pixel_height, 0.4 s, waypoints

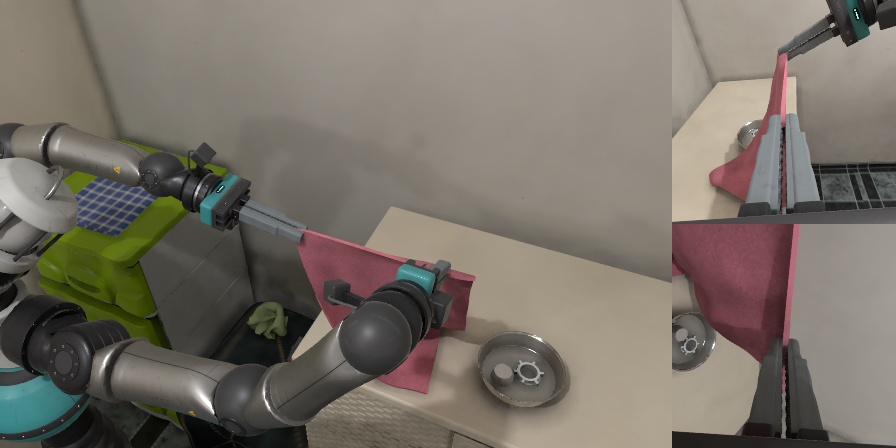R 118 531 510, 43 44 79, 21 -90 38, 3. L -78 533 600, 90 22 -37, -38 1 -92, 2. Camera 878, -3 65 76, 100 4 0

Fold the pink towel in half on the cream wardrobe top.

R435278386517504491497 L281231386497509493498
